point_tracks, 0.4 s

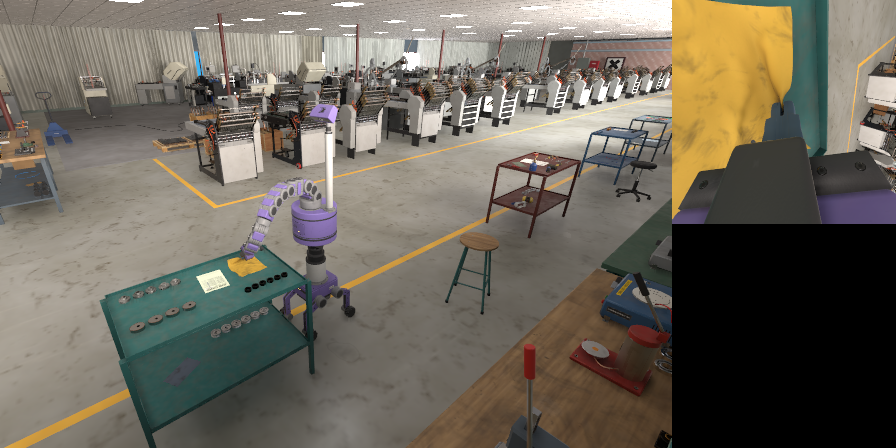R -621 221 2363, -46 38 80, -45 -88 16, 2. Base. Camera 1256, 0 -90 -43
0: (247.2, 250.2, 2.267)
1: (243.1, 257.4, 2.362)
2: (241.8, 254.5, 2.365)
base: (0.000, 0.000, 0.000)

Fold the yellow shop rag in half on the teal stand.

0: (251.5, 256.3, 2.238)
1: (245.7, 260.1, 2.336)
2: (244.7, 257.2, 2.336)
